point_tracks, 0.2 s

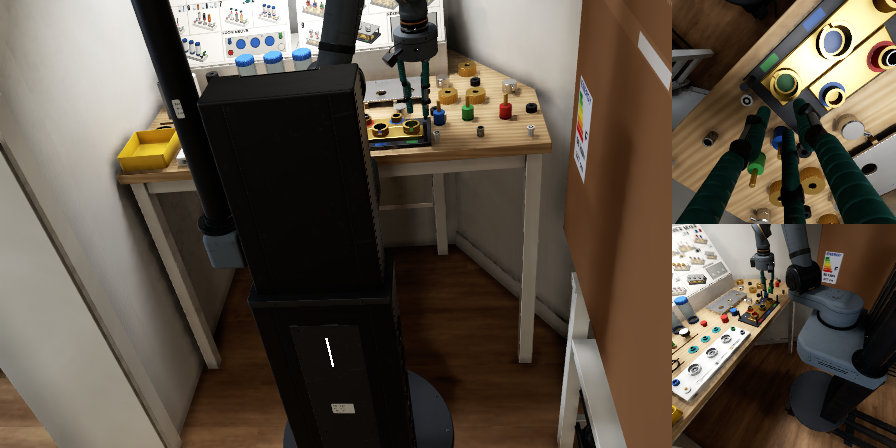R 208 -290 1550, 15 79 60, -99 6 15, 34. Base. Camera 1632, -15 -78 -60
0: (415.9, 59.9, 1.478)
1: (430.3, 104.6, 1.546)
2: (408.2, 106.7, 1.554)
base: (0.000, 0.000, 0.000)

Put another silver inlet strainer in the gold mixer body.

0: (438.7, 60.4, 1.461)
1: (452.6, 105.5, 1.528)
2: (430.1, 107.8, 1.537)
